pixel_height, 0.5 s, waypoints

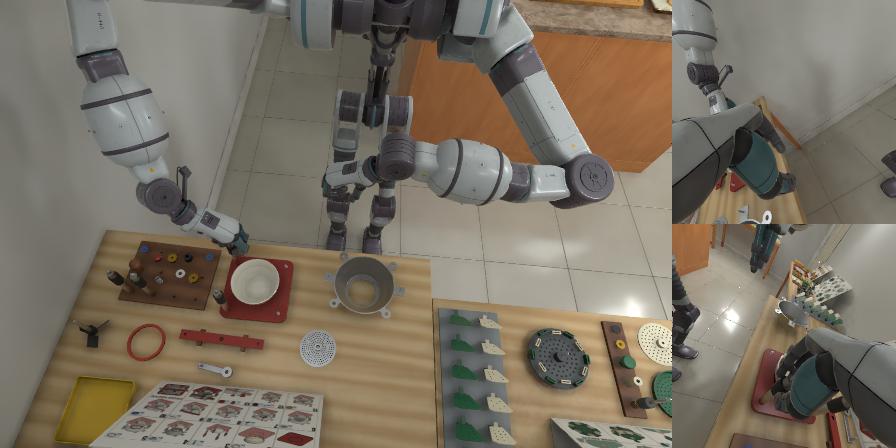R -260 980 491, 1 100 0, 95 0 -30, 24, tips 21 36 152, 34 81 154, 9 80 154. L 44 916 616, -3 100 1, 99 3 -13, 23, tips 21 -28 153, 22 -88 154, 9 -54 93. Base. Camera 1113, 3 87 50, 100 -3 0

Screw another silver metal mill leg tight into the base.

R229244133502516500480t501508500i499494500m500496500 L340195197500501500501t500500500i500500500m500500500 B500500500
